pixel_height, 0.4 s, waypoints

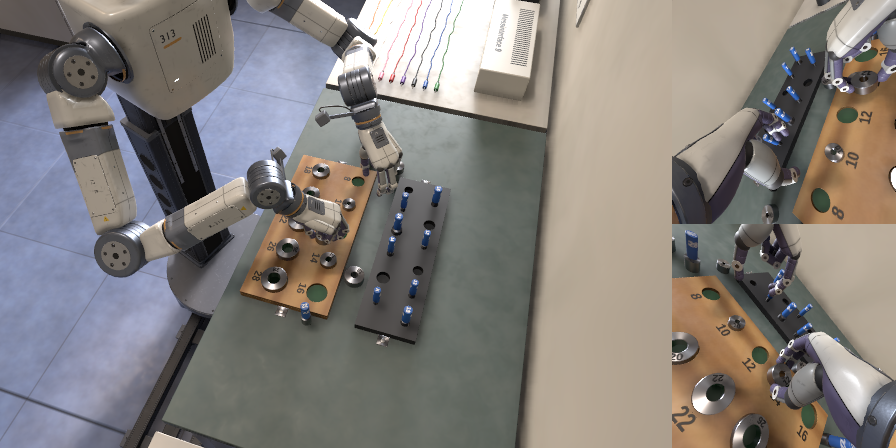R -30 936 633, -1 100 0, 100 1 5, 30, tips 16 24 124, 24 69 125, 6 69 125, -10 42 56, -22 41 51. L 87 912 765, -1 100 -1, -54 1 84, 51, tips 15 -14 124, 24 -80 125, 6 -80 125, -10 -41 66, -21 -39 60. Camera 1009, 0 82 58, 100 0 0

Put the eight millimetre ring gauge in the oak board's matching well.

R338224052500491499485t501518495i499491498m500491497r500500500l500500500 L393157081502473500501t500500500i500500500m500500500r500500500l500500500
